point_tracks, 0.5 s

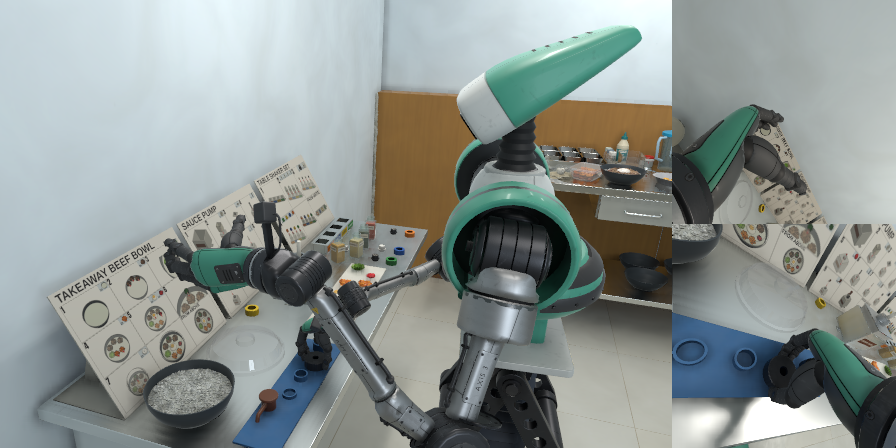R -51 326 1326, -1 94 35, -75 -24 62, 46, tips 15 13 124, 24 75 125, 6 75 125, -10 41 58, -21 40 53. L -207 16 875, -34 -42 84, 91 -36 19, 96, tips 15 12 123, 21 -106 124, 4 -106 125, -13 -107 122, -28 -104 102. Base. Camera 797, 1 -94 -35
0: (313.8, 314.4, 1.284)
1: (324.1, 363.4, 1.305)
2: (304.1, 352.8, 1.346)
3: (0.015, 0.013, 0.124)
4: (0.024, 0.075, 0.125)
5: (0.006, 0.075, 0.125)
6: (-0.010, 0.041, 0.058)
7: (-0.021, 0.040, 0.053)
10: (216.9, 270.1, 0.774)
11: (239.5, 219.7, 0.886)
12: (169.8, 246.2, 0.864)
13: (0.015, 0.012, 0.123)
14: (0.021, -0.106, 0.124)
15: (0.004, -0.106, 0.125)
16: (-0.013, -0.107, 0.122)
17: (-0.028, -0.104, 0.102)
base: (0.000, 0.000, 0.000)

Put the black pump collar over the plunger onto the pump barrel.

0: (310.1, 280.2, 1.319)
1: (319.5, 326.3, 1.350)
2: (301.7, 320.9, 1.374)
3: (0.016, 0.032, 0.121)
4: (0.023, 0.064, 0.124)
5: (0.006, 0.065, 0.122)
6: (-0.010, 0.041, 0.057)
7: (-0.022, 0.042, 0.051)
10: (216.9, 270.0, 0.774)
11: (239.5, 219.6, 0.886)
12: (169.9, 246.2, 0.864)
